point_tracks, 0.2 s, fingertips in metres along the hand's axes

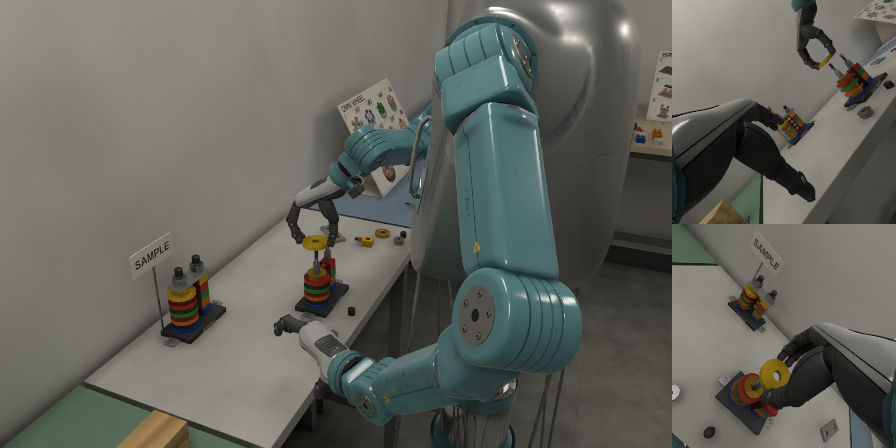R -46 28 1196, -1 90 44, -96 -13 26, 49, tips 15 11 125, 21 74 126, 4 74 126. L -56 223 978, -41 48 78, 49 83 -25, 96, tips 15 12 123, 21 -106 124, 4 -106 125. Base. Camera 710, 0 -90 -44
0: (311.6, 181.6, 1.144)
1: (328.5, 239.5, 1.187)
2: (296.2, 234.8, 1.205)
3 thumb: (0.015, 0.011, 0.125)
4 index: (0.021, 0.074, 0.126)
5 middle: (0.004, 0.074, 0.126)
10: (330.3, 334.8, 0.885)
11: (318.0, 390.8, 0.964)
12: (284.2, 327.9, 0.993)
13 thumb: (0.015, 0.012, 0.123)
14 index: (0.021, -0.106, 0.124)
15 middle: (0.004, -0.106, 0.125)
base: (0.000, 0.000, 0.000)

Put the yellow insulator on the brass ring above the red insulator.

0: (312.6, 183.4, 1.144)
1: (325.9, 240.7, 1.189)
2: (300.6, 237.1, 1.203)
3 thumb: (0.015, 0.015, 0.124)
4 index: (0.021, 0.072, 0.125)
5 middle: (0.004, 0.073, 0.125)
